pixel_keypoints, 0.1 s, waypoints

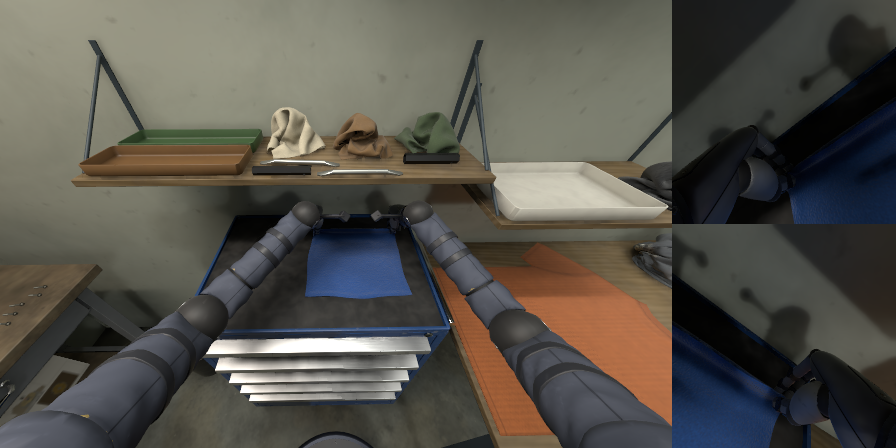R 195 17 792, 0 63 78, 0 -78 63, 0, tips 16 38 125, 21 54 126, 3 52 126, -12 47 122, -27 49 109. L -64 17 792, 0 62 79, 0 79 -62, 0, tips 15 -37 125, 20 -53 126, 4 -50 127, -12 -47 122, -28 -49 109. Base. Head 0 41. Camera 1534, 0 -75 -66

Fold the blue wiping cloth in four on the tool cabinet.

R565473440557508460556500458t502523490i499486494m501493496r500501500l500501500 L478473440480507460480499458t502475490i500513494m501510495r500500500l500500500 B500500500 E496499
